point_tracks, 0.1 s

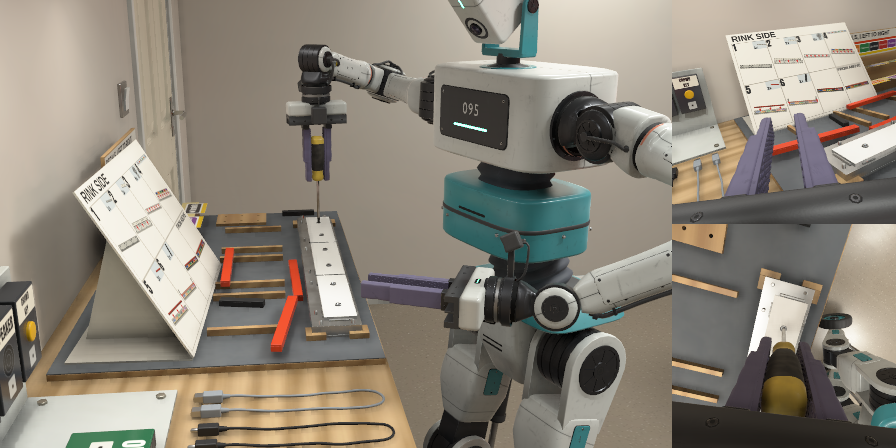R -42 -111 1734, 1 96 28, 98 -7 19, 29. L 54 90 1115, -94 -8 33, 34 -27 90, 24. Base. Camera 531, -1 -96 -28
0: (315.4, 121.4, 1.701)
1: (305.9, 174.7, 1.730)
2: (327.0, 173.5, 1.739)
10: (453.8, 294.0, 1.076)
11: (376.6, 279.6, 1.135)
12: (367.7, 289.9, 1.095)
base: (0.000, 0.000, 0.000)

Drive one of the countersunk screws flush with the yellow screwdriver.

0: (315.4, 119.6, 1.700)
1: (308.2, 173.1, 1.727)
2: (324.6, 171.7, 1.739)
10: (453.6, 294.0, 1.076)
11: (376.4, 279.7, 1.135)
12: (367.5, 290.0, 1.096)
